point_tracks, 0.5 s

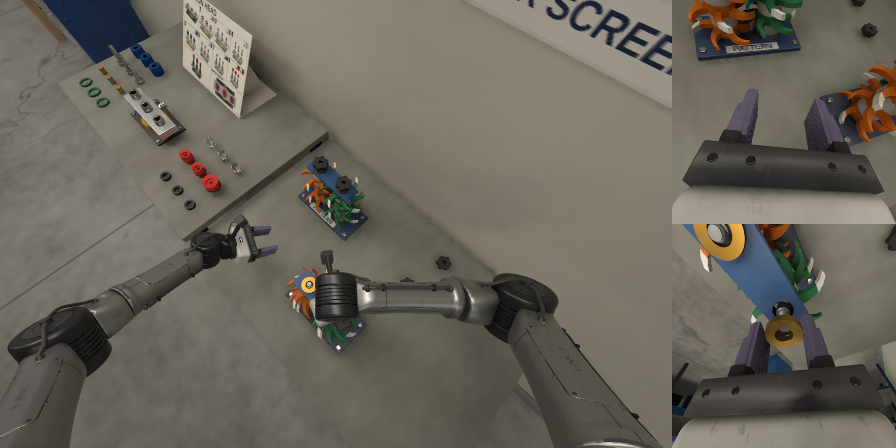R 1 196 646, 0 41 91, 93 -34 15, 39. L -198 48 847, 83 -12 55, 38 84 -38, 55. Base. Head 0 66. Camera 917, 0 -41 -91
0: (335.2, 301.6, 0.537)
1: (323.1, 315.1, 0.642)
2: (347.6, 304.9, 0.651)
10: (226.0, 245.9, 0.781)
11: (271.8, 250.4, 0.832)
12: (264.4, 228.4, 0.861)
base: (0.000, 0.000, 0.000)
head: (0.002, 1.152)

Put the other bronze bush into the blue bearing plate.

0: (334.8, 303.5, 0.564)
1: (324.8, 315.4, 0.670)
2: (345.1, 306.9, 0.678)
10: (226.0, 246.0, 0.781)
11: (271.8, 250.4, 0.832)
12: (264.4, 228.4, 0.861)
head: (0.003, 1.152)
